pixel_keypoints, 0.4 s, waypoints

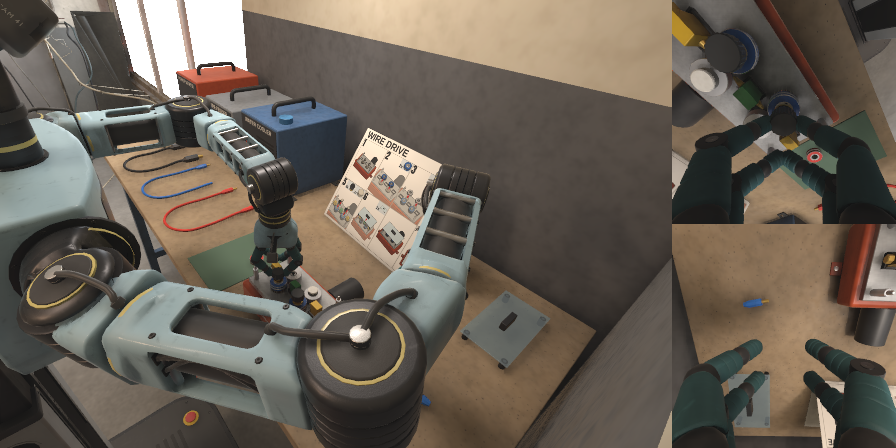R 155 134 607, -6 81 59, -67 -47 57, 40, tips 19 -28 131, 19 28 131, -19 28 131, -19 -28 131. L -123 86 741, -7 72 69, -100 -2 -7, 17, tips 19 16 130, 19 -17 130, -19 -6 126, -19 4 126. Base. Camera 1456, 6 -81 -58

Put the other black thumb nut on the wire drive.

R603534500t500500500i500500500m500500500r500500500 L440500500441558505451562494t500476489i502538475m500522484r500477485 B500500500
